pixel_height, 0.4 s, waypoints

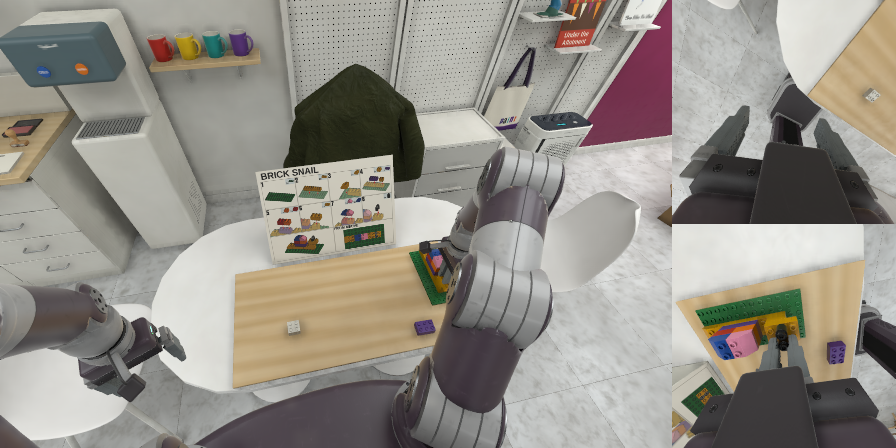R 307 724 452, 0 100 -1, 19 -1 -98, 15. L -337 582 168, 0 100 0, 83 0 56, 94. Base. Camera 820, 0 75 67, 100 0 0

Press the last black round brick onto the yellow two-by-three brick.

R444276090500500500494 L149368238500500500500 B500500500
